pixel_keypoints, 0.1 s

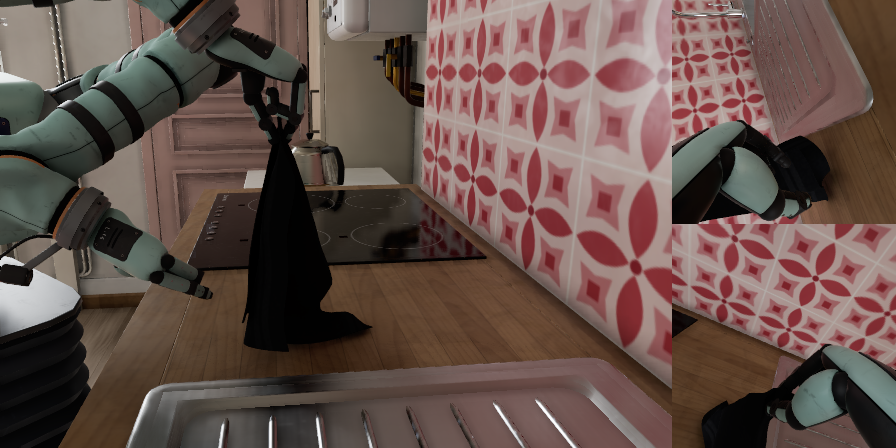R -57 -94 579, 5 81 58, 99 3 -12, 0, tips 13 33 104, 14 44 105, 5 38 52. L -159 69 608, 47 46 75, -79 -17 60, 20, tips 13 -17 105, 13 -62 106, 5 -37 63. Camera 323, 0 -96 -27

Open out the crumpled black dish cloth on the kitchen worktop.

R431187500t503523489i504479489m500500500 L276528480345592490373605489t500500500i500500500m499500500
